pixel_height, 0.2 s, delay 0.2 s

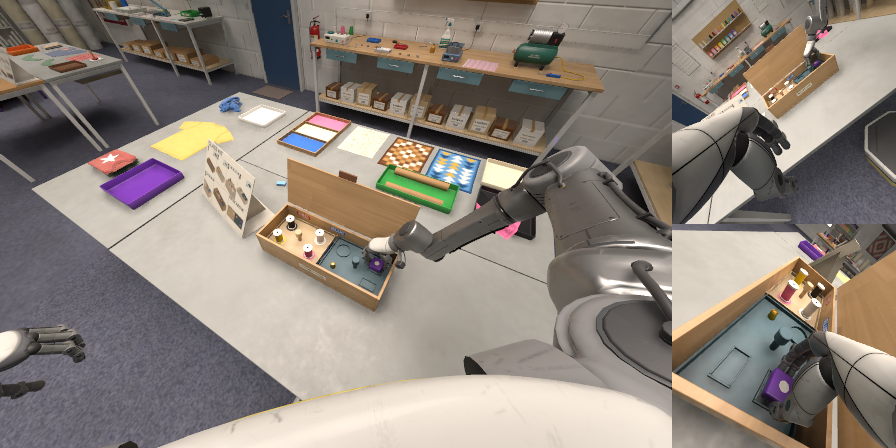R 155 751 423, 12 99 -7, -84 13 52, 44, tips 14 21 134, 26 80 135, 7 81 135, -11 46 60. L -520 494 55, 0 100 0, -55 0 -83, 42, tips 14 -21 134, 25 -80 135, 7 -80 135, -11 -81 131. Base. Head -12 50. Camera 833, 0 77 64, 100 0 0

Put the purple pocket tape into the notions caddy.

R376263077500500500485t495511498i499494499m500495498r500500500 L054369339500500500499t500500500m500500500r500500500
